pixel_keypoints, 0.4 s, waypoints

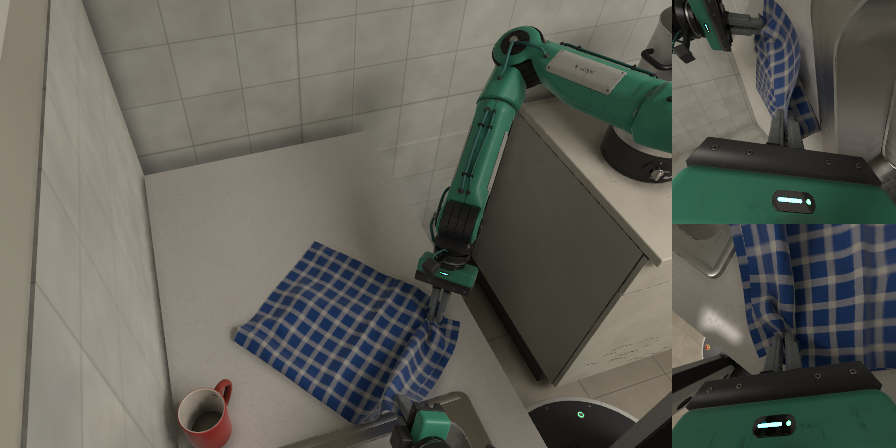R 205 185 1105, -14 91 40, -89 -29 35, 5. L 111 304 907, -21 -29 93, -22 94 24, 3. Camera 973, 1 -66 -75

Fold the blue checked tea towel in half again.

R614560501604638503589630504 L590840500563778501566756499
